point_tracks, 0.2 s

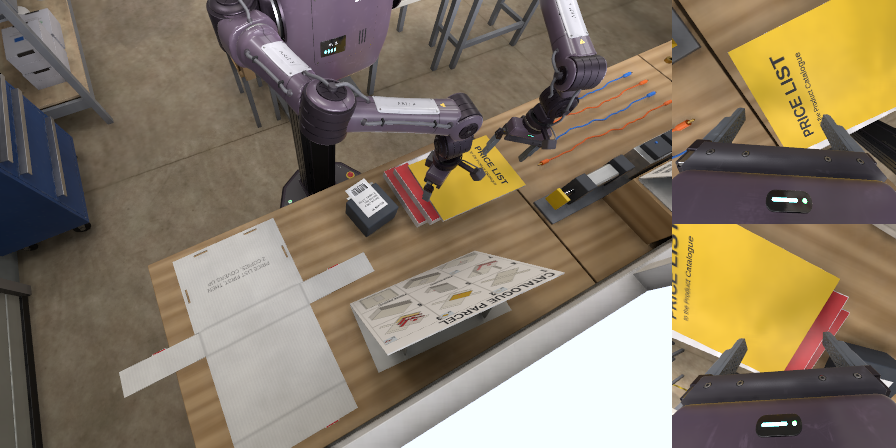R 295 -124 906, 13 32 94, -58 79 -19, 110. L 516 -215 949, -16 44 89, -98 -14 -11, 110. Base. Camera 908, 1 -41 -91
0: (444.3, 159.7, 0.793)
1: (447.4, 163.7, 0.918)
2: (424.4, 197.9, 0.894)
10: (531.7, 124.6, 0.843)
11: (483.7, 149.2, 0.942)
12: (523.0, 156.3, 0.956)
base: (0.000, 0.000, 0.000)

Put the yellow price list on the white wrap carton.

0: (445.2, 158.7, 0.793)
1: (451.9, 164.4, 0.914)
2: (423.1, 195.3, 0.896)
10: (531.0, 124.1, 0.841)
11: (483.4, 151.5, 0.934)
12: (521.1, 153.9, 0.958)
